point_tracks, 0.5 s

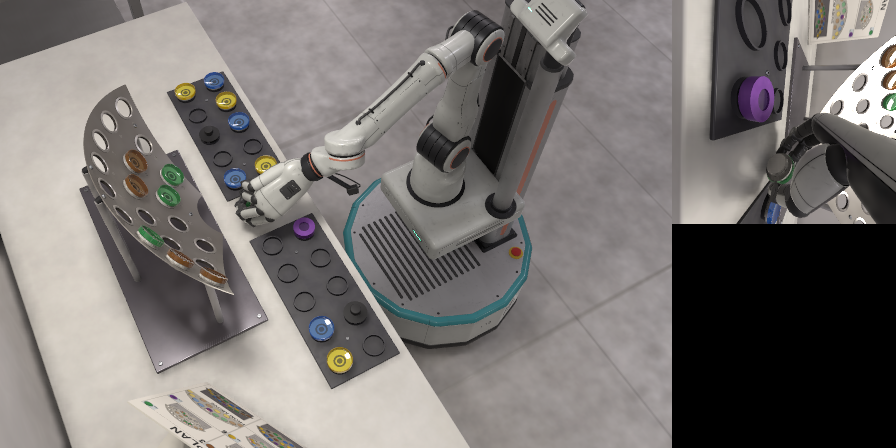R -203 -61 1661, -63 -5 77, -54 74 -40, 34, tips 22 38 176, 34 105 179, 8 81 173, -14 61 79, -31 59 72. Base. Camera 2254, 0 -54 -84
0: (278.9, 198.6, 1.568)
1: (257.0, 189.4, 1.672)
2: (243.8, 205.8, 1.651)
3: (0.022, 0.038, 0.176)
4: (0.034, 0.105, 0.179)
5: (0.008, 0.081, 0.173)
6: (-0.014, 0.061, 0.079)
7: (-0.031, 0.059, 0.072)
base: (0.000, 0.000, 0.000)

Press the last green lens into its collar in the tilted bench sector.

0: (278.9, 198.5, 1.568)
1: (258.1, 187.9, 1.673)
2: (242.6, 207.1, 1.648)
3: (0.022, 0.032, 0.176)
4: (0.035, 0.111, 0.179)
5: (0.008, 0.089, 0.174)
7: (-0.030, 0.059, 0.072)
